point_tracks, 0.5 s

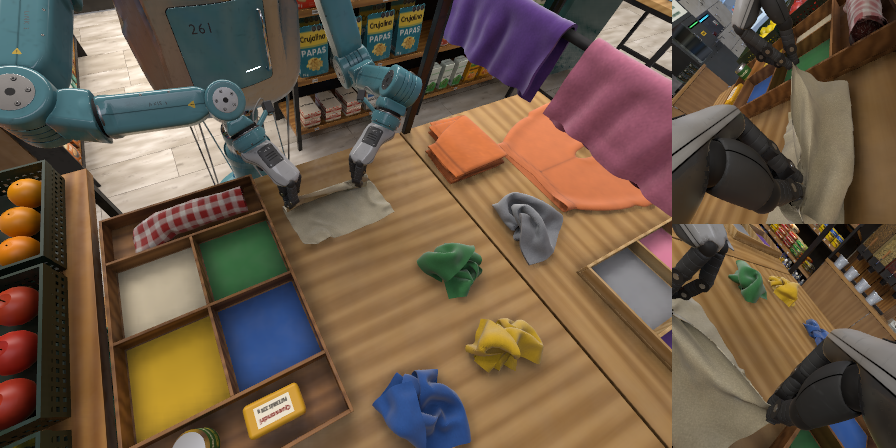R -99 -53 652, 5 60 80, 74 51 -44, 0, tips 12 40 125, 17 49 125, 4 49 125. L 51 -109 734, -10 61 78, 49 -65 58, 0, tips 13 -39 124, 20 -48 125, 4 -49 126. Base. Camera 1379, 4 -53 -85
0: (277.8, 155.0, 0.556)
1: (286.0, 196.2, 0.656)
2: (292.2, 200.7, 0.647)
3: (0.012, 0.040, 0.125)
4: (0.017, 0.049, 0.125)
5: (0.004, 0.049, 0.125)
10: (365.0, 136.8, 0.640)
11: (357.9, 175.8, 0.739)
12: (354.2, 180.5, 0.728)
13: (0.013, -0.039, 0.124)
14: (0.020, -0.048, 0.125)
15: (0.004, -0.049, 0.126)
base: (0.000, 0.000, 0.000)

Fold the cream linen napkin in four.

0: (287.5, 173.9, 0.560)
1: (293.6, 211.4, 0.661)
2: (299.7, 216.3, 0.652)
3: (0.017, 0.063, 0.117)
4: (0.020, 0.035, 0.119)
5: (0.005, 0.043, 0.122)
10: (369.0, 145.4, 0.642)
11: (362.2, 182.4, 0.743)
12: (358.7, 187.4, 0.732)
13: (0.017, -0.059, 0.117)
14: (0.019, -0.034, 0.118)
15: (0.004, -0.043, 0.122)
